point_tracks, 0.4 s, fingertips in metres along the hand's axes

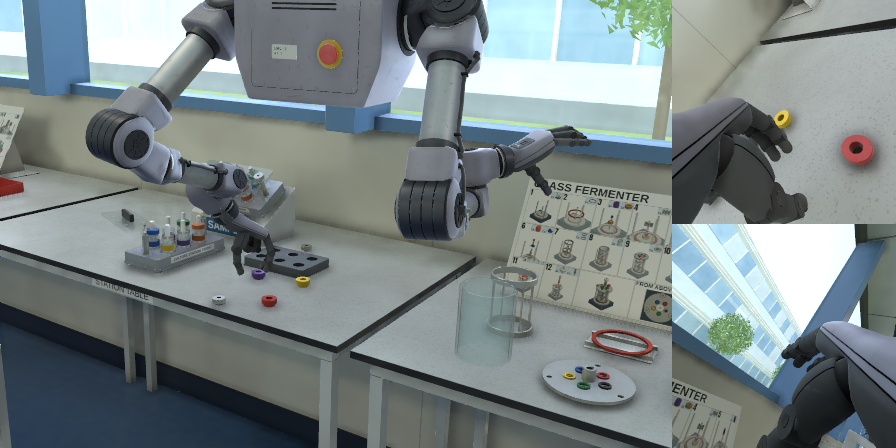R 461 -120 1482, 81 43 40, 50 -86 -8, 96, tips 15 -12 123, 26 105 124, 5 106 125, -16 106 122, -40 102 103. L -192 101 1680, -3 96 28, -85 12 -52, 46, tips 15 -17 124, 23 -77 126, 5 -77 125, -11 -40 66, -27 -38 59. Base. Camera 1425, 3 -96 -27
0: (519.0, 136.2, 1.434)
1: (546.0, 188.9, 1.486)
2: (575.8, 139.4, 1.477)
3 thumb: (0.015, -0.012, 0.123)
4 index: (0.026, 0.105, 0.124)
5 middle: (0.005, 0.106, 0.125)
6 ring: (-0.016, 0.106, 0.122)
7 little: (-0.040, 0.102, 0.103)
10: (251.9, 216.7, 1.646)
11: (238.9, 268.8, 1.663)
12: (264.6, 264.4, 1.697)
13 thumb: (0.015, -0.017, 0.124)
14 index: (0.023, -0.077, 0.126)
15 middle: (0.005, -0.077, 0.125)
16 ring: (-0.011, -0.040, 0.066)
17 little: (-0.027, -0.038, 0.059)
base: (0.000, 0.000, 0.000)

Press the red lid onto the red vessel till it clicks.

0: (519.2, 136.2, 1.434)
1: (546.1, 188.9, 1.486)
2: (575.9, 139.4, 1.477)
10: (266.5, 234.2, 1.601)
11: (252.2, 286.6, 1.624)
12: (280.6, 283.9, 1.645)
13 thumb: (0.016, -0.017, 0.124)
